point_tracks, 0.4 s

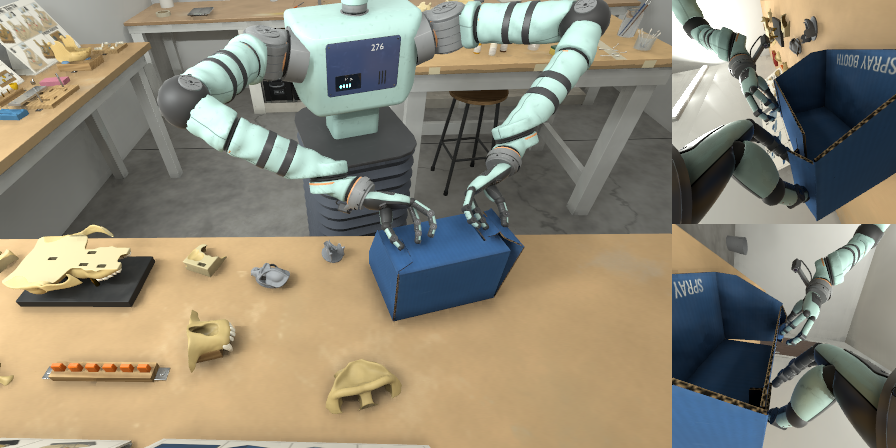R 143 29 701, 39 90 -21, 91 -41 -9, 33, tips 4 13 103, 17 46 105, 3 71 105. L 290 -2 718, 12 96 -23, 97 -6 25, 38, tips 11 -7 104, 18 -44 106, 3 -71 105. Base. Camera 655, -4 -74 -67
0: (385.5, 181.8, 0.726)
1: (399.1, 244.1, 0.703)
2: (425.4, 232.6, 0.699)
3: (0.004, 0.013, 0.103)
4: (0.017, 0.046, 0.105)
5: (0.003, 0.071, 0.105)
10: (474.5, 163.6, 0.746)
11: (500.8, 221.2, 0.725)
12: (474.4, 223.1, 0.711)
13: (0.011, -0.007, 0.104)
14: (0.018, -0.044, 0.106)
15: (0.003, -0.071, 0.105)
base: (0.000, 0.000, 0.000)

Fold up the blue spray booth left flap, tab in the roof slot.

0: (385.0, 183.4, 0.727)
1: (397.7, 246.3, 0.706)
2: (426.0, 233.7, 0.700)
3: (0.014, 0.009, 0.104)
10: (468.5, 166.3, 0.746)
11: (497.4, 222.9, 0.726)
12: (470.7, 226.8, 0.715)
13: (0.014, -0.009, 0.104)
14: (0.018, -0.042, 0.105)
15: (0.003, -0.070, 0.105)
